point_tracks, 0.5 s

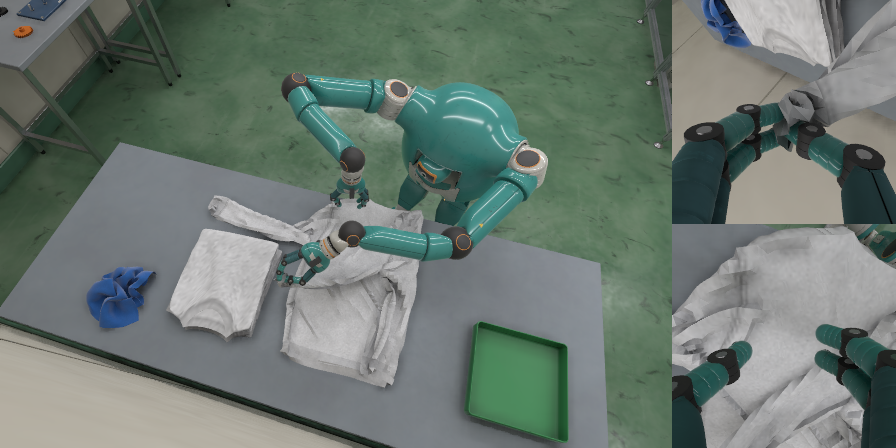R 45 -70 1269, -1 47 88, 100 -5 4, 50, tips 0 -34 145, 12 33 147, -12 33 147. L -148 150 1060, -81 53 25, 58 77 27, 0, tips 0 6 143, 12 -7 145, -12 -7 145. Base. Camera 1218, 1 -47 -88
0: (349.9, 182.1, 1.163)
1: (338.1, 202.8, 1.268)
2: (358.7, 201.8, 1.270)
3: (0.000, -0.034, 0.145)
4: (0.012, 0.033, 0.147)
5: (-0.012, 0.033, 0.147)
10: (316.6, 254.6, 1.030)
11: (284.6, 278.7, 1.063)
12: (280.3, 273.5, 1.057)
13: (0.000, 0.006, 0.143)
14: (0.012, -0.007, 0.145)
15: (-0.012, -0.007, 0.145)
base: (0.000, 0.000, 0.000)

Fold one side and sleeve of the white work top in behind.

0: (349.8, 182.4, 1.163)
1: (338.0, 203.1, 1.267)
2: (358.7, 202.0, 1.270)
3: (0.000, -0.035, 0.146)
10: (316.5, 255.2, 1.031)
11: (284.5, 279.3, 1.063)
12: (280.1, 274.1, 1.058)
13: (0.000, -0.004, 0.138)
14: (0.012, 0.001, 0.141)
15: (-0.012, 0.001, 0.142)
